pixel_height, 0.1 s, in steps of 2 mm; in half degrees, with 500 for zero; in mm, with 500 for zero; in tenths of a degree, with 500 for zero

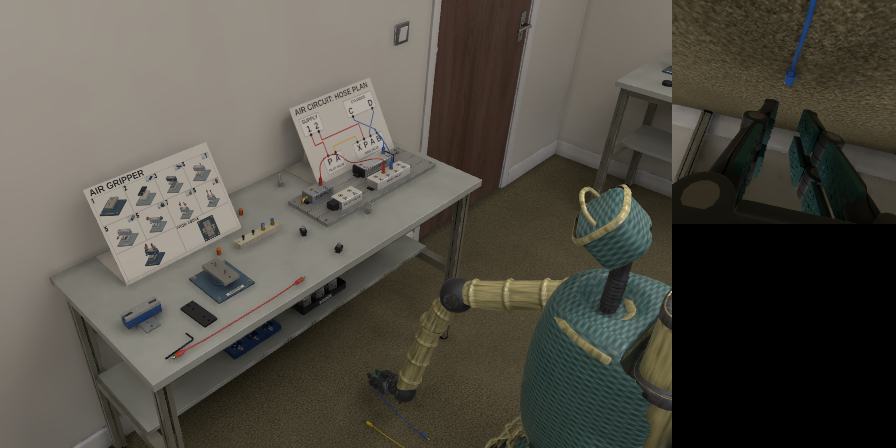R 163 1949 1717, -40 55 74, -88 0 -48, 24. Base. Camera 2029, 0 57 82, 100 0 0

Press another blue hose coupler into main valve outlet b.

R373378039500494500499 B500500500
